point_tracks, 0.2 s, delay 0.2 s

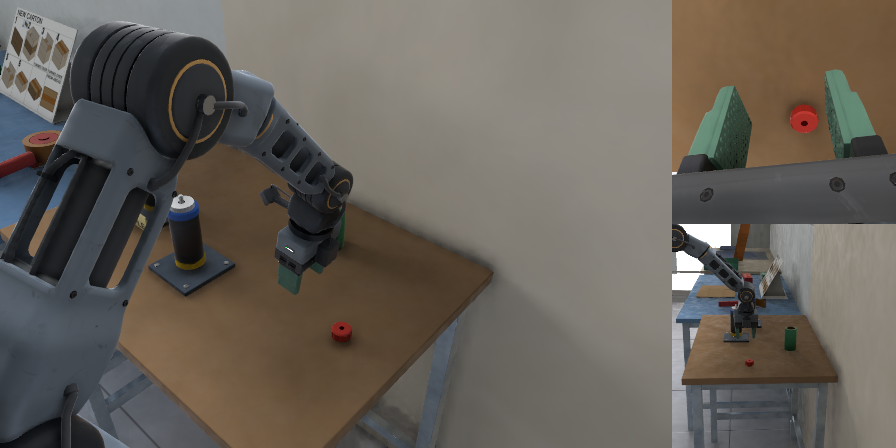R -56 80 856, -18 74 64, 58 -45 68, 55. Base. Camera 662, 3 -82 -57
0: (311.9, 216.7, 0.779)
1: (286.2, 283.6, 0.831)
2: (314.3, 260.2, 0.882)
base: (0.000, 0.000, 0.000)

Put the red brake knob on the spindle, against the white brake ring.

0: (340.9, 249.4, 0.786)
1: (325.3, 320.9, 0.828)
2: (348.1, 294.0, 0.882)
